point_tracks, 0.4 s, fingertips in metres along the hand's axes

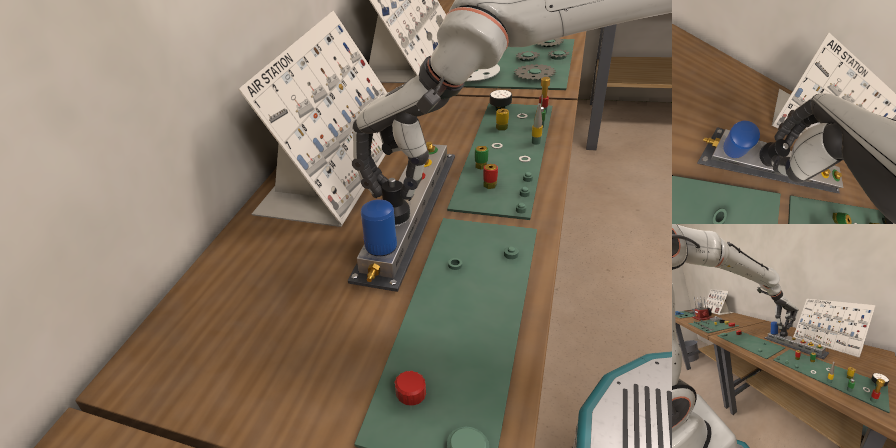R 94 -63 917, 13 81 57, -81 -24 53, 27, tips 21 42 176, 34 90 178, 9 90 178, -14 59 80, -31 59 73. Base. Camera 598, -13 -80 -58
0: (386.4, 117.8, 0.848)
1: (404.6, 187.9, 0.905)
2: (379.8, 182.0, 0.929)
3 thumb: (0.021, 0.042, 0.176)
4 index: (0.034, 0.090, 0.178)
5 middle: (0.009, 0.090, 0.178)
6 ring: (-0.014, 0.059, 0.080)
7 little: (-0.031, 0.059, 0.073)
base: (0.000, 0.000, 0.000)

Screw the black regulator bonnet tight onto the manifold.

0: (385.7, 118.0, 0.847)
1: (395.5, 189.5, 0.904)
2: (387.7, 180.5, 0.929)
3 thumb: (0.023, 0.058, 0.172)
4 index: (0.032, 0.082, 0.176)
5 middle: (0.008, 0.081, 0.175)
6 ring: (-0.015, 0.062, 0.079)
7 little: (-0.030, 0.059, 0.072)
